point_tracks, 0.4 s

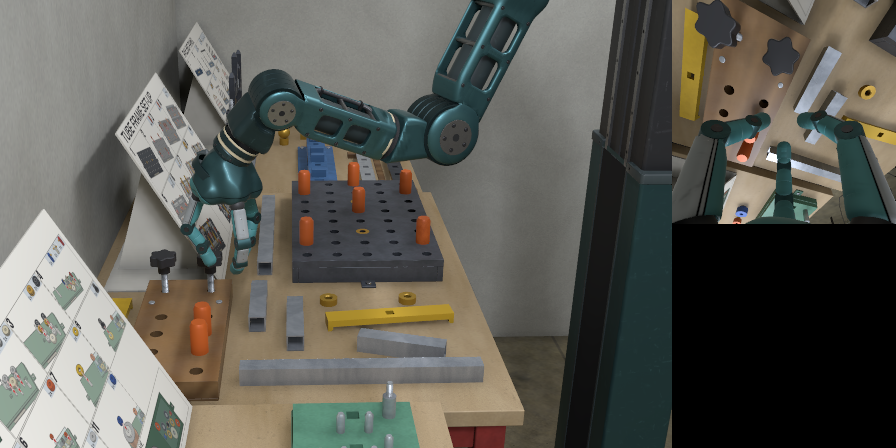R -153 47 1268, -1 93 38, 100 3 -5, 37, tips 0 -27 152, 23 13 153, -23 13 152. Base. Camera 599, 1 -93 -37
0: (225.2, 176.5, 1.222)
1: (208.5, 255.1, 1.269)
2: (248.3, 256.4, 1.266)
3: (0.000, -0.027, 0.152)
4: (0.023, 0.013, 0.153)
5: (-0.023, 0.013, 0.152)
base: (0.000, 0.000, 0.000)

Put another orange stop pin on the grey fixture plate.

0: (197.4, 199.1, 1.167)
1: (179.8, 281.5, 1.210)
2: (222.2, 281.3, 1.213)
4: (0.023, 0.013, 0.152)
